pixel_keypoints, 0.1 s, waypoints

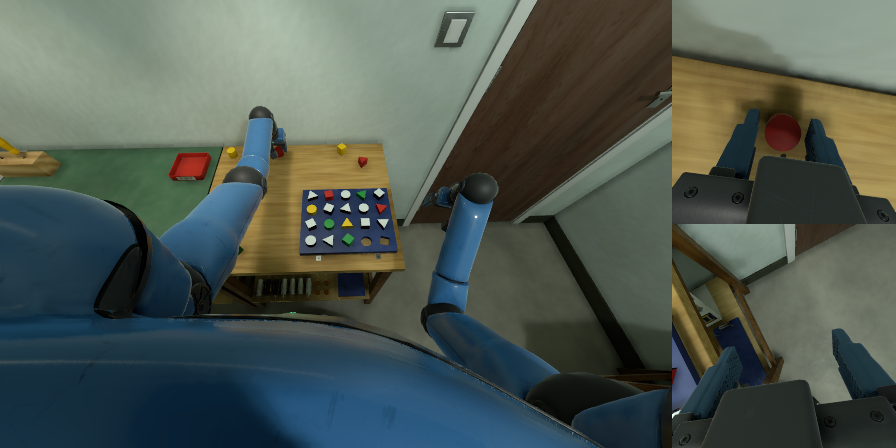R 349 -60 733, 11 8 99, 97 22 -13, 94. L -247 -325 960, -1 10 100, 100 -2 1, 48. Base. Camera 1486, 0 -50 -87

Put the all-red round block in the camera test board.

R620460500 L434365499445385499439386500 B500500500
